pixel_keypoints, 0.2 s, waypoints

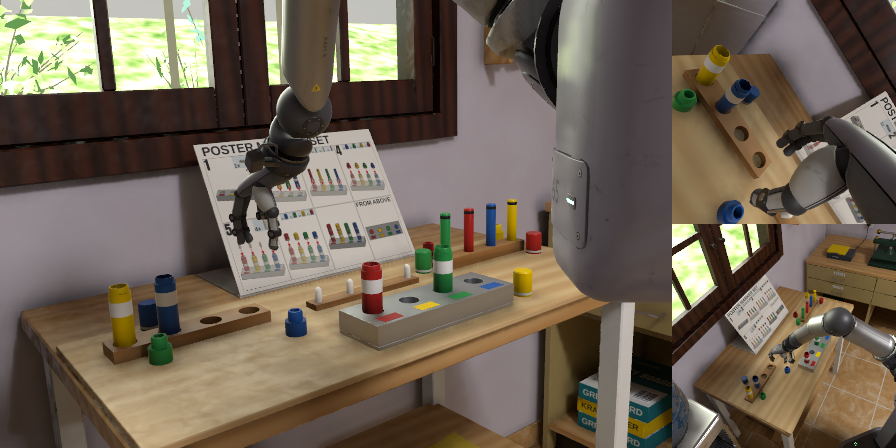R -109 21 911, 5 98 21, -71 -11 69, 50, tips 13 8 105, 20 71 105, 6 71 105, -8 34 55. Base. Camera 365, -4 -98 -21

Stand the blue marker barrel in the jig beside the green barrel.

R381394501405527500372517501t500500500i500500500m500500500r500500500 B500500500
